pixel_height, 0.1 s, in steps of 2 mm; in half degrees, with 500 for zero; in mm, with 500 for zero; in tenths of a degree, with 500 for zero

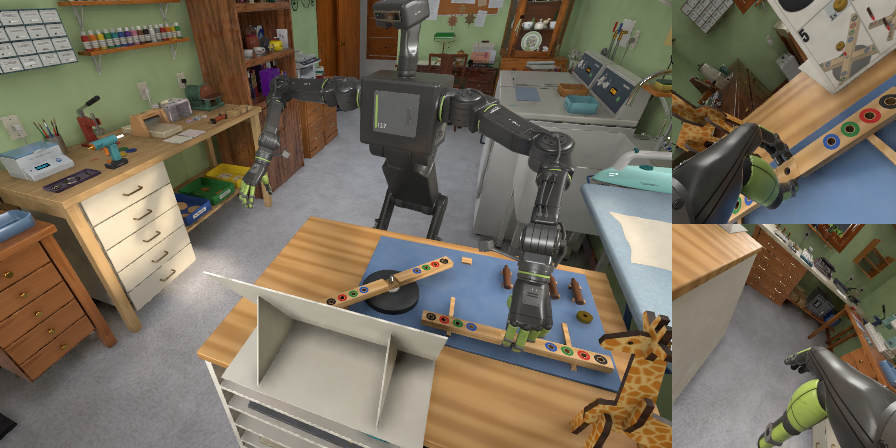R -315 640 1145, 0 100 0, -54 0 -84, 96, tips 15 -12 123, 21 106 124, 4 106 125, -13 107 122, -28 104 102. L 363 627 473, 0 100 0, 36 0 93, 25, tips 15 -23 124, 23 -63 125, 6 -63 125, -10 -40 60, -21 -40 54. Base. Camera 1503, -2 56 83, 100 3 0

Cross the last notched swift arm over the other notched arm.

R259198431t500500500 L509334441500500500485t502477494i498512496m500511496r500499497l500499498 B500500500
